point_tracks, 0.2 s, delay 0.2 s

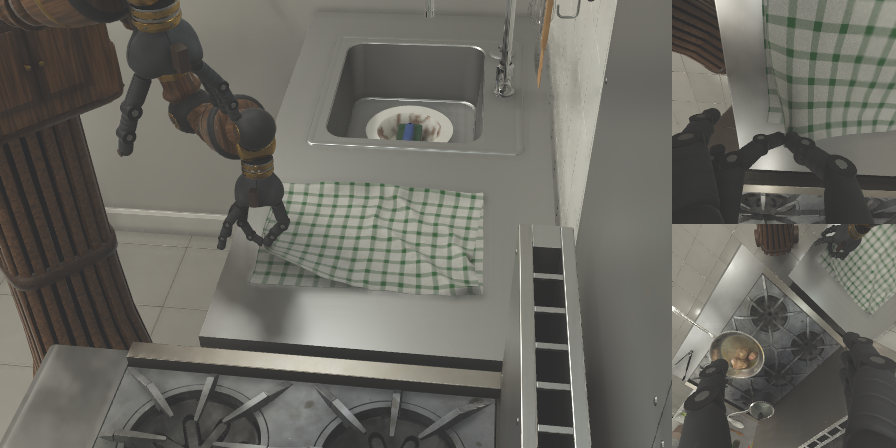R -209 -132 1173, 4 77 64, 80 -41 43, 126, tips 0 -75 145, 23 74 147, 0 74 147, -23 74 147. L -140 29 1726, 3 86 52, 99 6 -15, 0, tips 0 9 143, 23 -78 145, 0 -6 144, -23 -77 145. Camera 1225, -4 -77 -64
0: (160.3, 39.6, 1.096)
1: (125.3, 142.5, 1.141)
2: (223.5, 102.3, 1.205)
3: (0.000, -0.075, 0.145)
4: (0.023, 0.074, 0.147)
5: (0.000, 0.074, 0.147)
6: (-0.023, 0.074, 0.147)
10: (258.1, 183.3, 1.664)
11: (267.5, 238.3, 1.725)
12: (257.4, 237.7, 1.728)
13: (0.000, 0.009, 0.143)
14: (0.023, -0.078, 0.145)
15: (0.000, -0.006, 0.144)
16: (-0.023, -0.077, 0.145)

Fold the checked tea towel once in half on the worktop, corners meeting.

0: (160.6, 39.6, 1.096)
1: (125.5, 142.4, 1.141)
2: (223.7, 102.2, 1.205)
10: (257.5, 185.9, 1.664)
11: (267.0, 240.4, 1.726)
12: (256.9, 239.7, 1.729)
13: (0.000, 0.000, 0.139)
15: (0.000, 0.007, 0.138)
16: (-0.023, -0.078, 0.145)
